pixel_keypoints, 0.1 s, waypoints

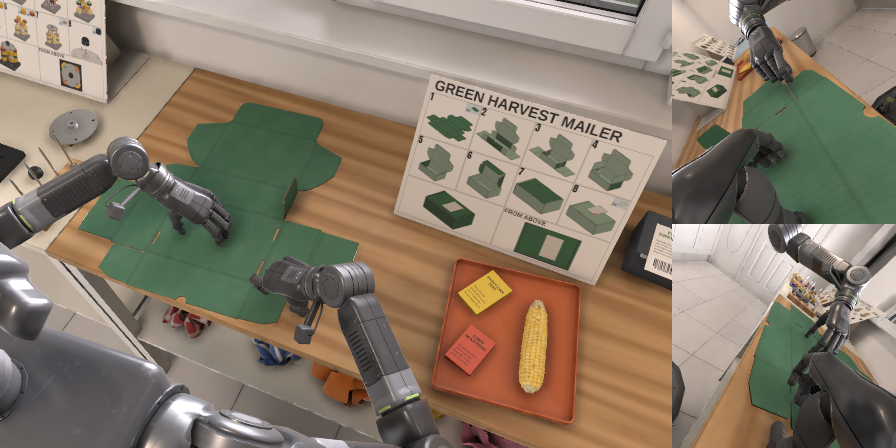R -110 149 1060, -15 47 87, -86 -49 12, 30, tips 16 16 107, 16 78 108, 6 44 75, -10 40 66, -21 39 60. L -282 22 1146, 3 56 83, -96 -22 18, 70, tips 15 -3 124, 21 -88 125, 4 -88 124, -12 -90 122, -28 -91 108. Base. Camera 1728, -3 -56 -83

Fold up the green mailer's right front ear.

R444582511449625511430608510t500500500i500500500m500499500r500500500l500500500 L351469509348513507384526508t500497500i500499500m500499500r500500500l500500500 B500500500
